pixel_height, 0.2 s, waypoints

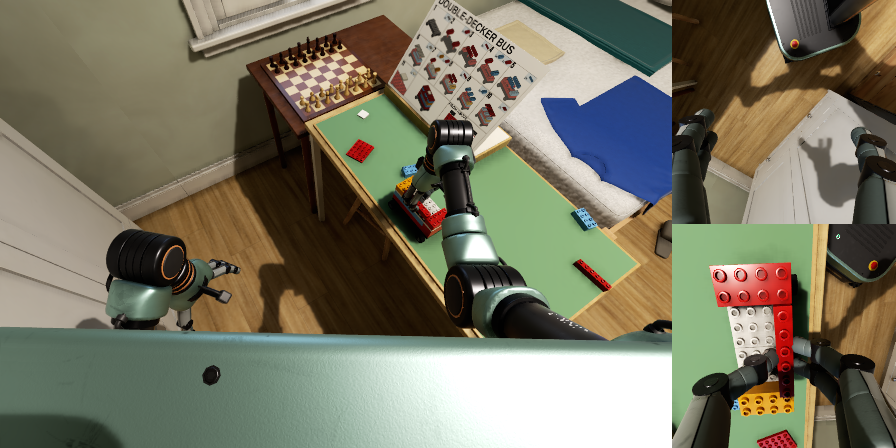R 220 698 428, -3 100 -3, -84 -4 -54, 9, tips 0 -12 145, 12 14 146, -12 14 146. L -253 620 147, 0 100 0, -38 0 -92, 126, tips 0 75 145, 12 -74 147, -12 -74 147. Base. Camera 816, 0 89 46, 100 0 0

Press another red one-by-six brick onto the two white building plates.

R417201118500500500491t500526485i500476488m500476488 L211299196500500500500 B500500500
